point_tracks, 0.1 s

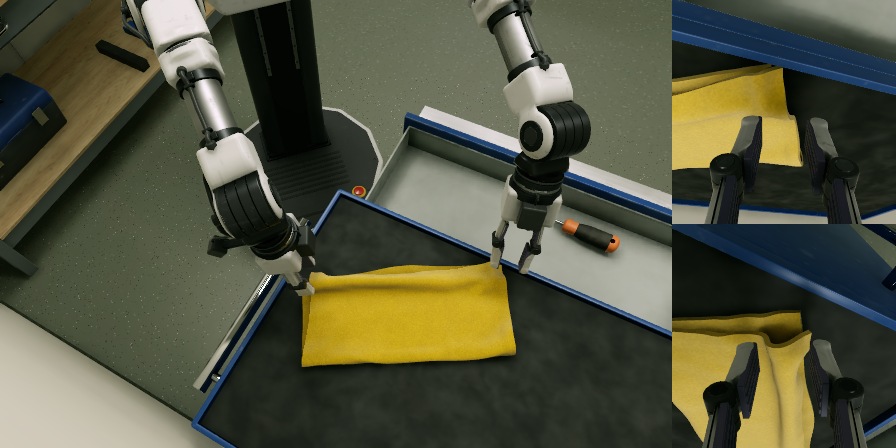R -49 80 819, 27 47 84, 0 -87 49, 35. L 269 54 802, -5 79 61, 97 18 -16, 30. Camera 1766, -5 -48 -88
0: (276.2, 239.9, 0.718)
1: (303.2, 290.2, 0.805)
2: (304.3, 257.8, 0.832)
10: (531.2, 193.7, 0.729)
11: (526.4, 261.1, 0.798)
12: (493.1, 254.9, 0.806)

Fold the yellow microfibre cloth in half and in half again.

0: (281.1, 243.2, 0.729)
1: (306.8, 292.9, 0.816)
2: (307.6, 259.6, 0.844)
10: (531.1, 193.5, 0.729)
11: (526.4, 261.0, 0.798)
12: (493.1, 254.8, 0.806)
